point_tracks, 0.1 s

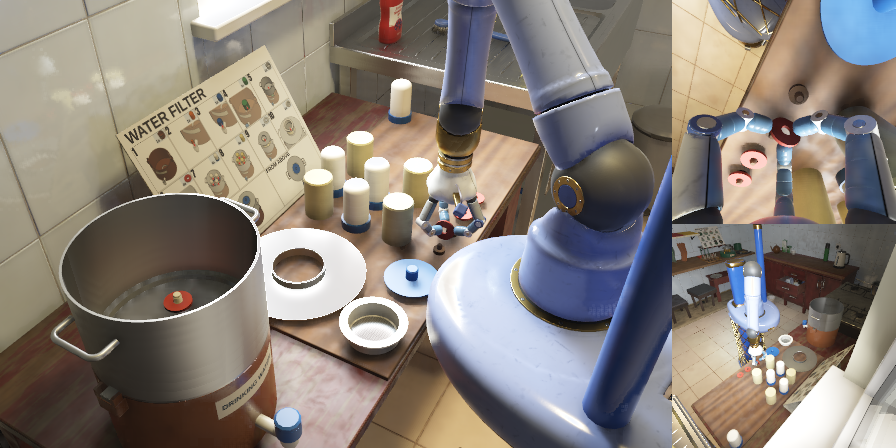R 209 13 1227, 1 78 62, -87 -30 39, 25, tips 0 -23 131, 17 10 130, -17 10 131. Base. Camera 805, -1 -79 -62
0: (451.6, 177.2, 1.153)
1: (456.4, 233.3, 1.218)
2: (434.0, 226.1, 1.236)
3: (0.000, -0.023, 0.131)
4: (0.017, 0.010, 0.130)
5: (-0.017, 0.010, 0.131)
base: (0.000, 0.000, 0.000)

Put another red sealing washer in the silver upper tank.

0: (451.4, 175.7, 1.151)
1: (455.3, 231.6, 1.217)
2: (434.9, 225.1, 1.233)
3: (0.000, -0.021, 0.131)
4: (0.016, 0.009, 0.131)
5: (-0.016, 0.009, 0.131)
